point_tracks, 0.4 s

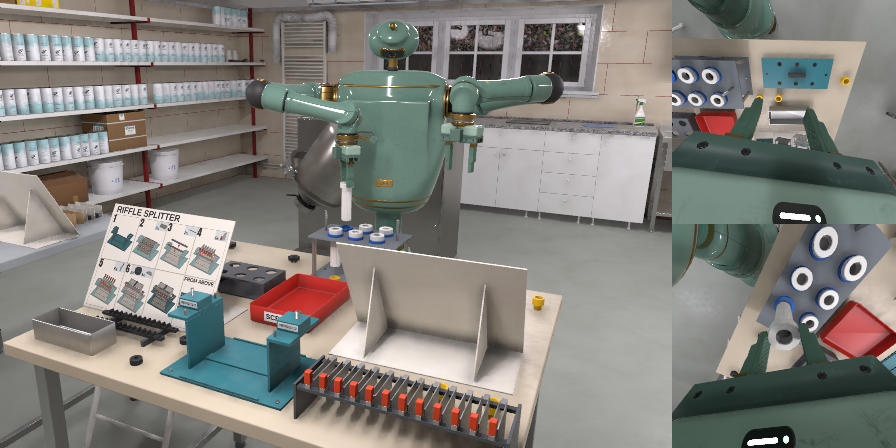R 34 -133 1815, -1 96 27, 33 26 -91, 41. L 357 -165 1648, -1 96 27, 79 17 -59, 58. Base. Camera 663, 1 -96 -27
0: (346.4, 143.4, 1.782)
1: (342.6, 179.4, 1.843)
2: (349.2, 183.1, 1.787)
10: (461.5, 124.0, 1.615)
11: (471.2, 167.6, 1.625)
12: (446.6, 164.5, 1.671)
base: (0.000, 0.000, 0.000)

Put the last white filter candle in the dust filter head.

0: (346.3, 147.2, 1.785)
1: (342.8, 183.2, 1.842)
2: (348.8, 186.6, 1.793)
10: (461.7, 124.1, 1.615)
11: (471.4, 167.6, 1.625)
12: (446.7, 164.5, 1.671)
